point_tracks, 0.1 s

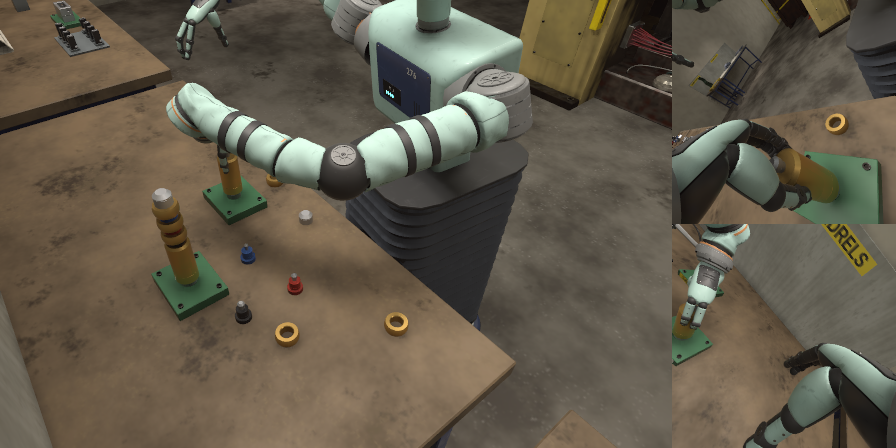R -292 -394 1064, 0 73 68, -75 45 -48, 81, tips 13 -10 103, 18 89 104, 3 89 105. L -231 -135 1010, 0 73 69, -2 68 -73, 37, tips 14 -13 105, 21 -63 105, 5 -62 105. Base. Camera 705, 0 -73 -68
0: (194.2, -9.1, 0.982)
1: (224.4, 41.8, 1.088)
2: (184.8, 54.0, 1.040)
3: (0.013, -0.010, 0.103)
4: (0.018, 0.089, 0.104)
5: (0.003, 0.089, 0.105)
10: (217.4, 109.7, 0.928)
11: (224.2, 168.0, 0.989)
12: (229.3, 152.2, 1.031)
13: (0.014, -0.013, 0.105)
14: (0.021, -0.063, 0.105)
15: (0.005, -0.062, 0.105)
base: (0.000, 0.000, 0.000)

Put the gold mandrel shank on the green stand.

0: (194.1, -9.1, 0.982)
1: (224.3, 41.9, 1.088)
2: (184.7, 54.1, 1.040)
10: (217.6, 110.9, 0.930)
11: (224.9, 169.4, 0.990)
12: (228.9, 153.1, 1.033)
14: (0.021, -0.065, 0.105)
15: (0.005, -0.065, 0.105)
